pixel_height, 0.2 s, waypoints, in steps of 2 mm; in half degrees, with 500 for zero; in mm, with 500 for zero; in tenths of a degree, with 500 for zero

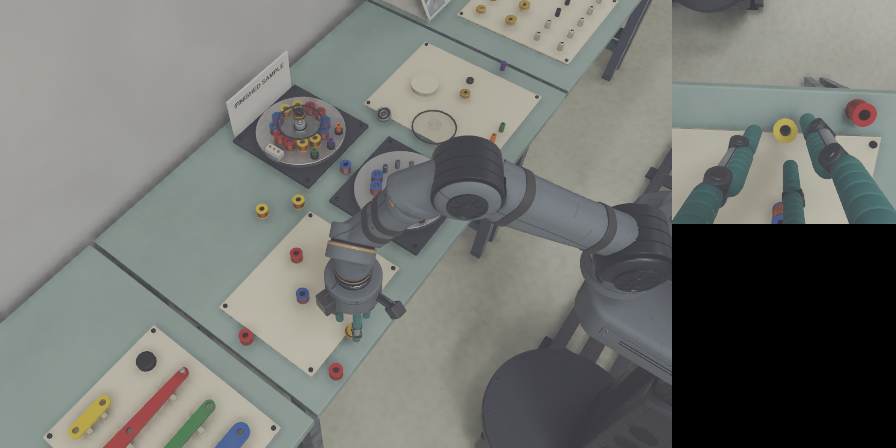R 13 1123 502, 1 100 0, 13 0 -99, 46. Base. Camera 2035, -2 84 55, 100 2 0

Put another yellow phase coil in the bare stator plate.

R354322454505500503500 B500500500
